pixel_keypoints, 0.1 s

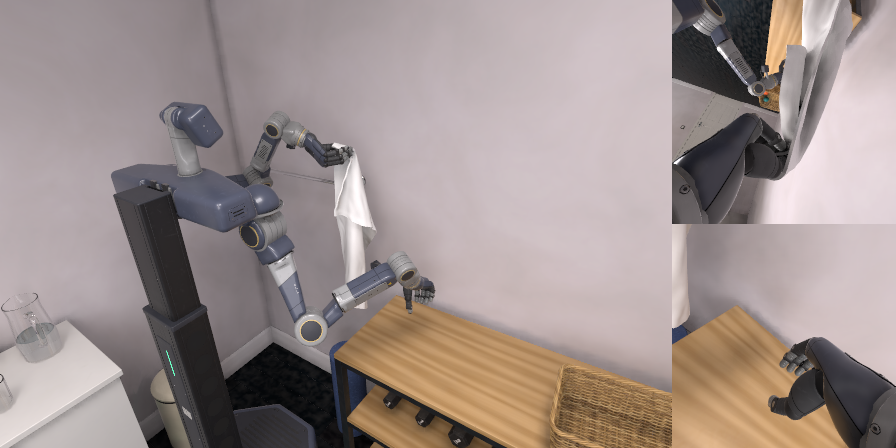R 253 259 1328, 9 90 42, 56 -40 73, 46, tips 15 16 124, 21 77 126, 4 78 125, -12 78 122, -27 80 109. L 38 -226 1296, 98 -15 13, -17 -96 22, 0, tips 17 -40 125, 21 -52 126, 3 -48 124, -12 -47 122, -28 -49 110. Camera 999, -8 -90 -42

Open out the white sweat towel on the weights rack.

R576571500571627497582609503t500500500i500500500m500500500r500501500l500501500 L474393494510387500512396499t503466483i497521491m501507496l500499500
